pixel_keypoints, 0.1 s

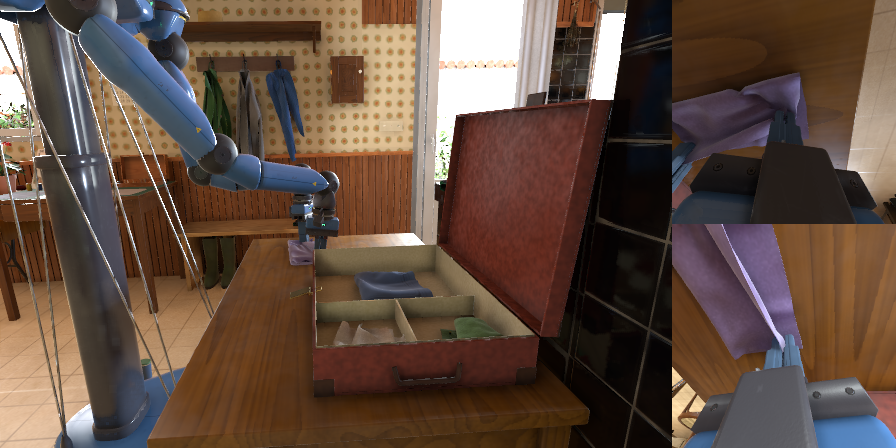R -51 100 1124, -10 97 24, 99 8 9, 6. L -111 51 1304, 3 99 16, 28 -16 95, 4. Base. Camera 388, -2 -97 -24

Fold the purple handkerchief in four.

R487490499477547499490548500 L467468506471517515466521498 B500500500
